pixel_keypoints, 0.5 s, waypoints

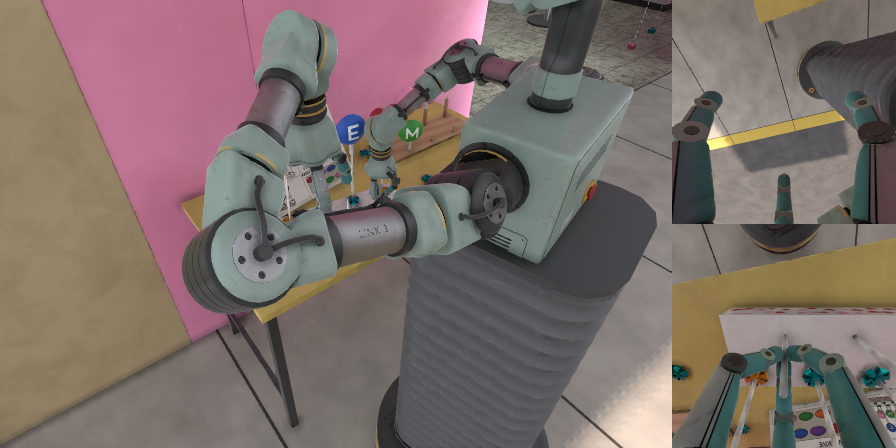R 138 -89 1407, 5 73 68, -99 -2 10, 4, tips 0 -10 146, 9 5 147, -9 5 147. L -37 -36 712, 4 75 66, 65 -52 55, 142, tips 0 82 147, 71 -41 147, -71 -41 147. Base. Camera 988, -4 -75 -66

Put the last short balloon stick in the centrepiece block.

R543417508545463508540463508t500501499i498499499m502500499 L470365500509429500439505500 B500500500
